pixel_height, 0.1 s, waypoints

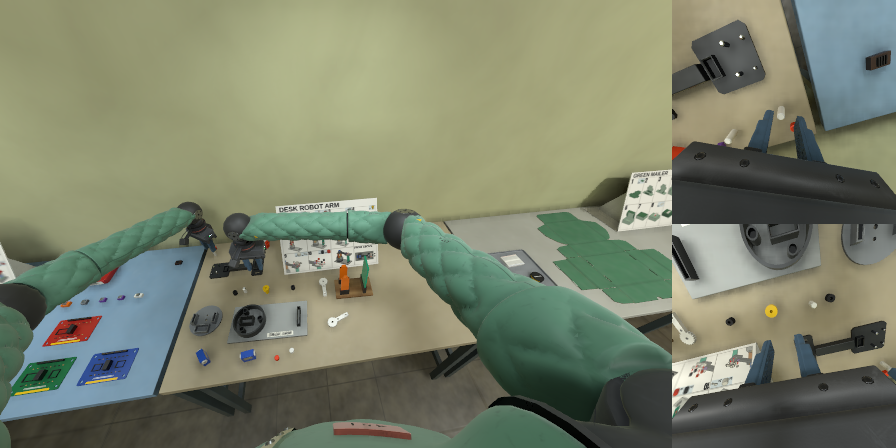R -300 703 500, 0 100 -1, -99 0 -10, 30. L -565 786 662, 0 100 0, -91 0 41, 30. Base. Camera 843, 0 69 72, 100 -1 0

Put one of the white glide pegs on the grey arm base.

R248271117501496500500 L209247057500499500500 B500500500
